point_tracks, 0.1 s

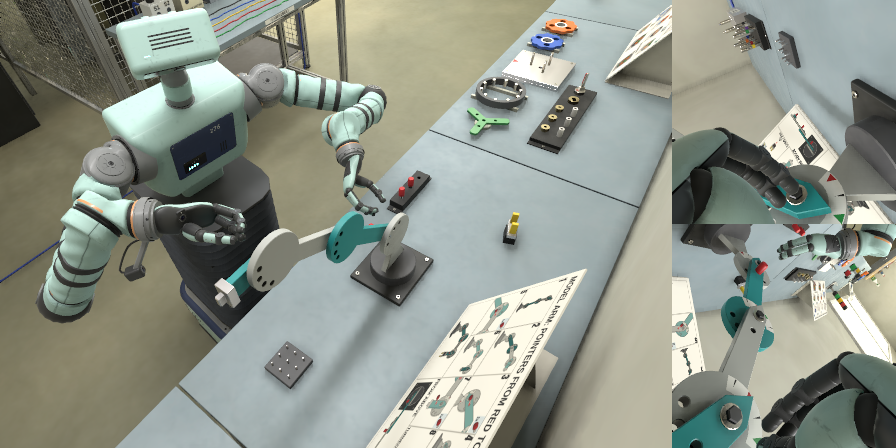R -147 18 624, 83 34 -44, 55 -50 67, 3, tips 12 32 104, 18 47 106, 4 47 105. L 90 -43 958, 77 64 -4, 55 -63 56, 29, tips 13 -18 104, 18 -60 106, 3 -60 106. Base. Camera 831, -6 -66 -75
0: (177.5, 208.1, 0.677)
1: (227.6, 239.3, 0.616)
2: (238.8, 231.1, 0.632)
3: (0.012, 0.032, 0.104)
4: (0.018, 0.047, 0.106)
5: (0.004, 0.047, 0.105)
10: (333.9, 169.4, 0.962)
11: (380.9, 197.0, 0.971)
12: (370.0, 210.3, 0.944)
13: (0.013, -0.018, 0.104)
14: (0.018, -0.060, 0.106)
15: (0.003, -0.060, 0.106)
base: (0.000, 0.000, 0.000)

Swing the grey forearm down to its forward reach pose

0: (159.9, 213.8, 0.654)
1: (208.2, 251.1, 0.594)
2: (220.3, 240.9, 0.607)
4: (0.018, 0.048, 0.106)
5: (0.004, 0.046, 0.105)
10: (343.2, 160.6, 0.964)
11: (386.3, 191.3, 0.990)
12: (376.0, 204.5, 0.962)
